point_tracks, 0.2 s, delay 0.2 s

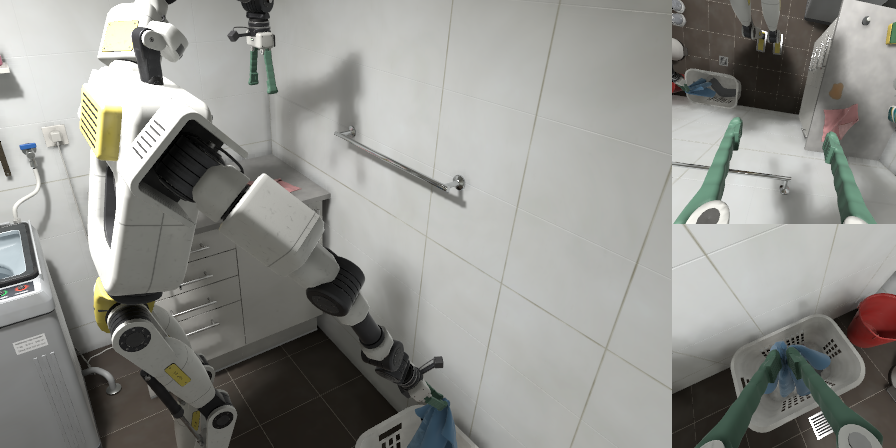R 299 515 1424, 61 59 53, 28 47 -84, 9. L -232 -439 1555, -1 88 48, -54 -41 73, 124. Camera 1776, 1 -88 -48
0: (416.6, 383.3, 1.360)
1: (435.9, 396.8, 1.436)
2: (440.5, 404.5, 1.411)
10: (259.2, 44.7, 1.497)
11: (252.1, 80.2, 1.608)
12: (271.9, 89.3, 1.502)

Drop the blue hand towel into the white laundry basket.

0: (416.7, 383.3, 1.360)
1: (433.0, 391.6, 1.452)
2: (443.8, 410.0, 1.394)
10: (259.2, 44.8, 1.498)
11: (252.1, 80.2, 1.608)
12: (271.9, 89.3, 1.502)
